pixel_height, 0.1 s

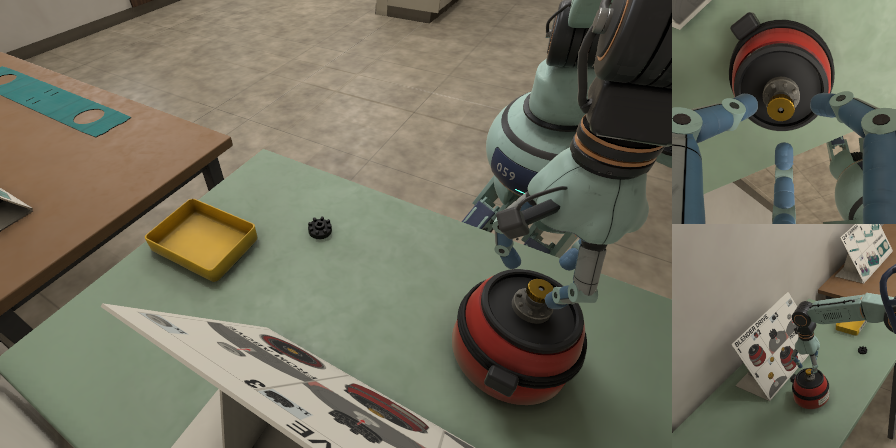R 216 353 271, 0 100 0, 7 0 100, 51, tips 0 -34 146, 29 17 147, -29 17 147. Camera 537, -3 71 70, 100 4 0

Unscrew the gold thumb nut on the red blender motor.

R545274177500500500493t500504500i496498500m504497500
